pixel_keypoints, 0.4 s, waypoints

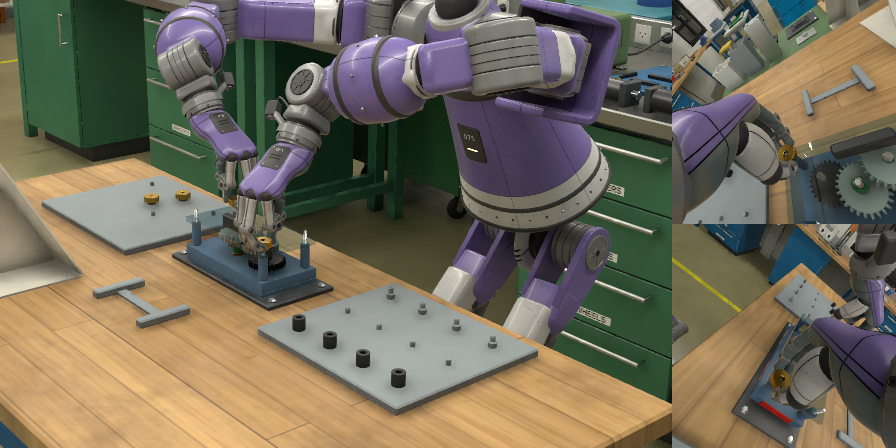R -157 -42 1766, -2 94 35, 69 27 -67, 18, tips 13 29 124, 24 63 125, 6 62 125, -10 41 62. L -103 22 1594, -1 94 34, 60 -27 75, 18, tips 16 -31 124, 25 -63 125, 6 -63 125, -10 -41 61. Base. Camera 662, 1 -94 -34

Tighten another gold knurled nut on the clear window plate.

R400349501401455499401462502t504519494i499490497m499493497r500501496 L426401499435520492420522506t500484495i498510497m500508497r500499495 B499500500
